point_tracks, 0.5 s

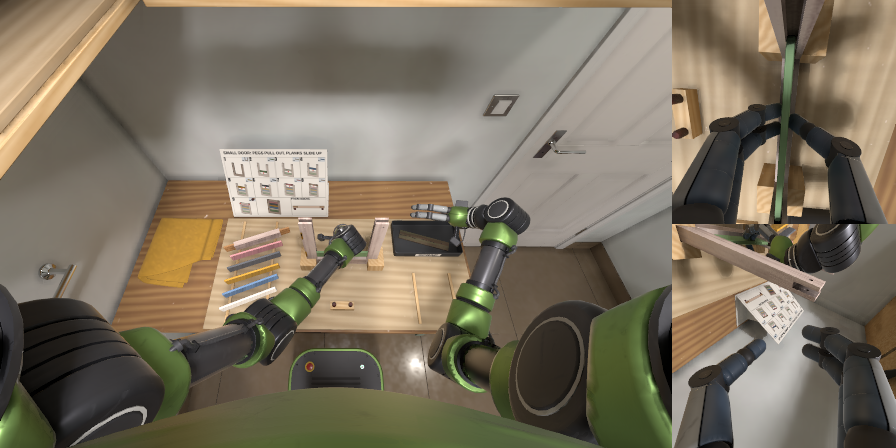R 249 -33 824, -88 -11 46, -45 -12 -89, 39, tips 0 -29 145, 12 28 146, -12 27 146. L -2 109 1020, -20 53 82, 3 -84 54, 3, tips 0 12 145, 12 -9 145, -12 -8 146. Base. Head 0 60. Camera 1042, 0 -49 -87
0: (460.4, 216.0, 0.768)
1: (418.9, 213.5, 0.850)
2: (415.3, 210.4, 0.797)
3: (0.000, -0.029, 0.145)
4: (0.012, 0.028, 0.146)
5: (-0.012, 0.027, 0.146)
10: (341.5, 236.4, 0.921)
11: (334.6, 249.3, 1.026)
12: (334.4, 254.8, 1.013)
13: (0.000, 0.012, 0.145)
14: (0.012, -0.009, 0.145)
15: (-0.012, -0.008, 0.146)
base: (0.000, 0.000, 0.000)
head: (0.000, 1.052)

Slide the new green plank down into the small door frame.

0: (460.4, 216.1, 0.768)
1: (418.9, 213.6, 0.850)
2: (415.3, 210.6, 0.797)
3: (0.000, -0.029, 0.146)
4: (0.012, 0.028, 0.147)
5: (-0.012, 0.028, 0.147)
10: (341.4, 237.9, 0.929)
11: (334.7, 249.5, 1.037)
12: (334.4, 257.0, 1.020)
13: (0.000, 0.016, 0.145)
14: (0.012, -0.014, 0.146)
15: (-0.012, -0.013, 0.146)
head: (0.001, 1.052)
